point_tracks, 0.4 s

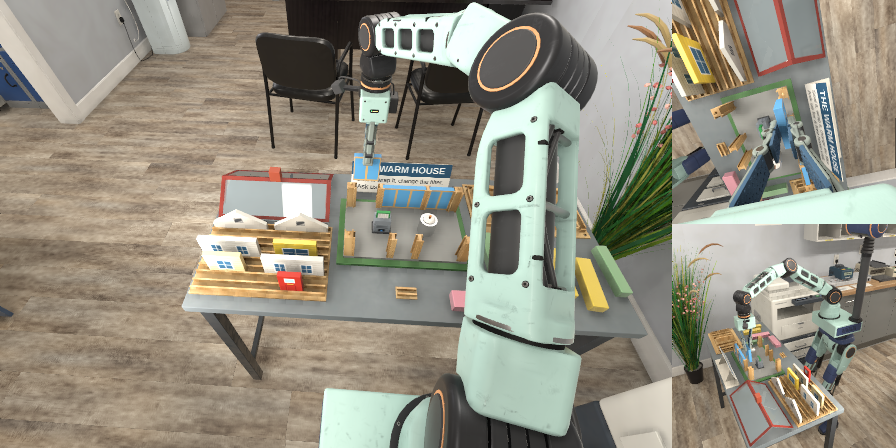R 82 -174 812, -1 63 77, 7 -77 63, 13. Base. Camera 729, 0 -63 -78
0: (371.7, 111.5, 0.720)
1: (367.3, 158.5, 0.802)
2: (367.3, 150.2, 0.823)
base: (0.000, 0.000, 0.000)

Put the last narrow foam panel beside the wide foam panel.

0: (374.9, 117.5, 0.740)
1: (370.3, 161.9, 0.824)
2: (370.3, 155.1, 0.842)
